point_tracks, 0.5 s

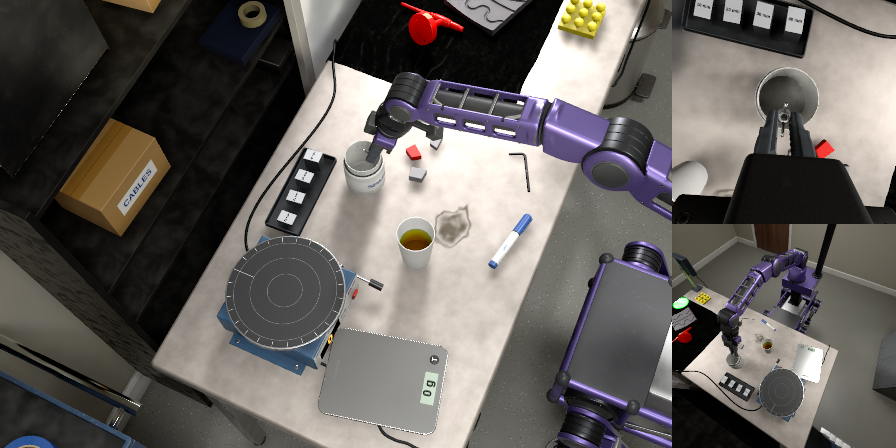R 73 -141 1571, -20 30 93, 28 -89 35, 11. Camera 1461, -10 -45 -89
0: (387.7, 126.6, 1.460)
1: (369.7, 158.7, 1.566)
2: (373.9, 145.1, 1.577)

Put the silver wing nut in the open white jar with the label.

0: (380.3, 141.6, 1.525)
1: (359.2, 166.3, 1.632)
2: (363.5, 158.7, 1.640)
